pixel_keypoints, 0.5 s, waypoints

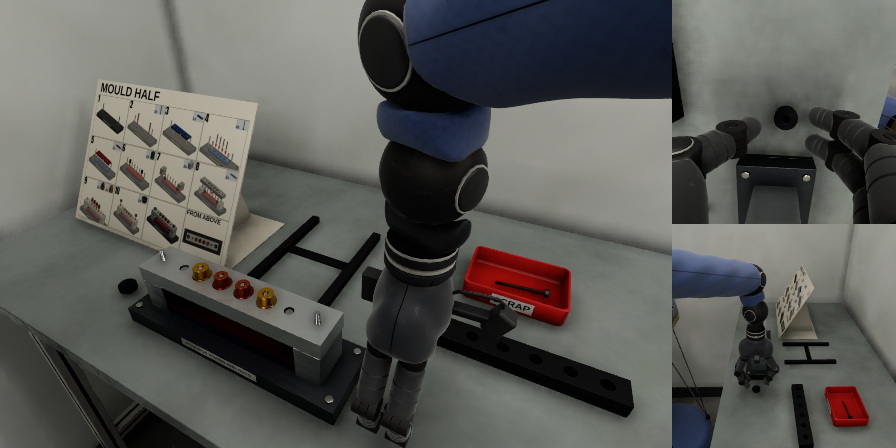R 72 184 421, 0 84 54, -47 47 -74, 44, tips 0 -34 177, 15 33 178, -15 33 178. Base. Camera 435, -1 -84 -54

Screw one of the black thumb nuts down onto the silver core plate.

R571661543570732539550806536t500499500i500500500m500500500 B500500500
